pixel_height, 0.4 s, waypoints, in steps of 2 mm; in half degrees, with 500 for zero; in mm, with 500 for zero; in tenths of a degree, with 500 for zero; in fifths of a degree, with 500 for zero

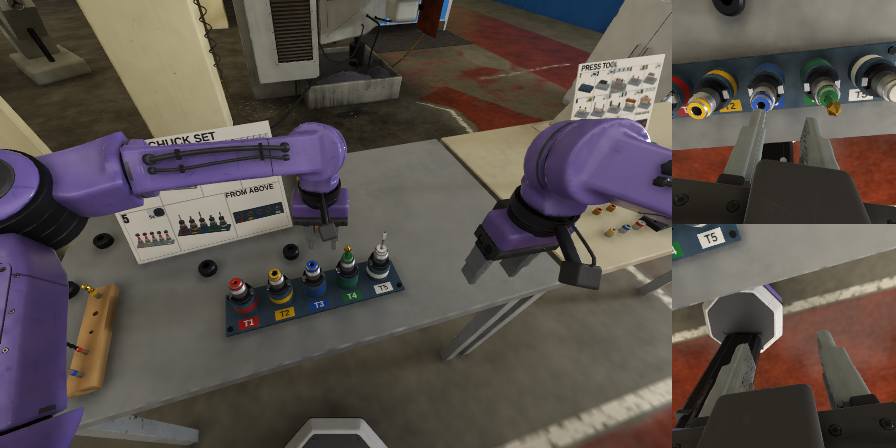R 247 369 228, 0 100 1, 98 0 19, 59. L -27 429 332, 0 100 0, 100 0 -1, 34. Base. Head 0 49. Camera 1473, 0 75 66, 100 0 0

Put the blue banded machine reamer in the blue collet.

R489268552500500500500 L232257521500499501500 B500500500
